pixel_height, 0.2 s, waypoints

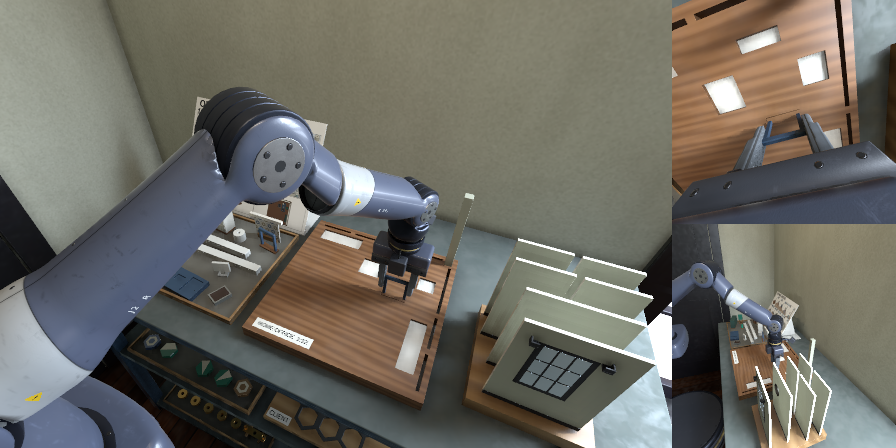R 135 592 496, -1 100 0, 92 1 -40, 51. Base. Camera 660, 1 65 76, 100 -1 0

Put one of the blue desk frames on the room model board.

R395285065500500500490
